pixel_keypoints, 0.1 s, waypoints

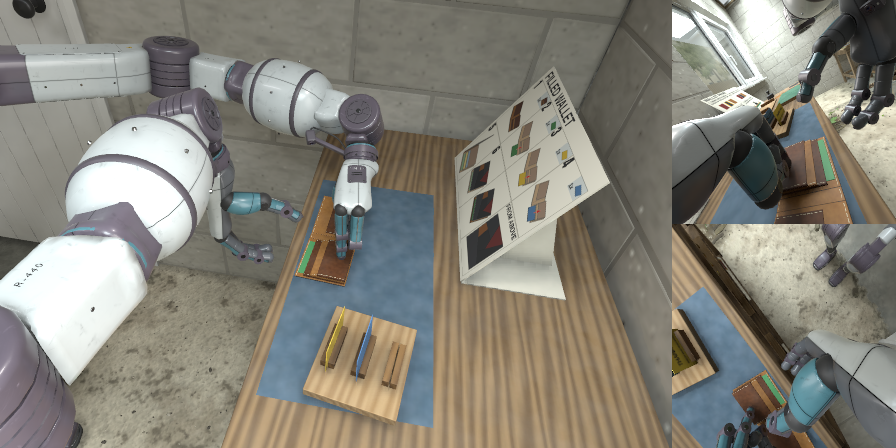R -105 18 796, 80 34 49, -57 69 44, 79, tips 22 9 153, 30 108 155, 6 109 155. L 14 48 840, -9 92 38, -4 -38 92, 0, tips 30 -55 100, 26 -61 154, 8 -54 94. Base. Camera 632, 5 -74 -67

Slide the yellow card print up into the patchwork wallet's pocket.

R382478470455488494432539471t500511500i500490500m500489500 L513447500t500500500i500501499m500500500 B500500500
